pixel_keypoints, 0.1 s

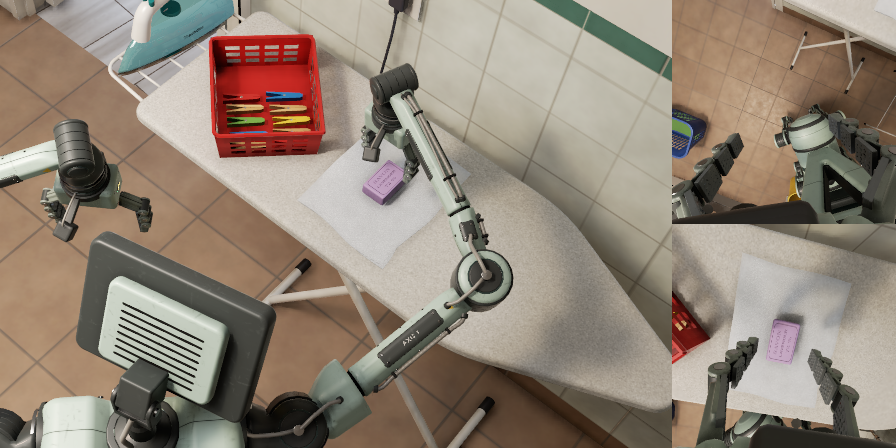R 97 -114 1785, 2 44 90, 77 57 -30, 75. L -359 -3 1527, -6 39 92, 99 10 2, 116. Camera 2397, 7 -54 -84

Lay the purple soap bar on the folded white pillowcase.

R553347490523370494581432487 L255446500
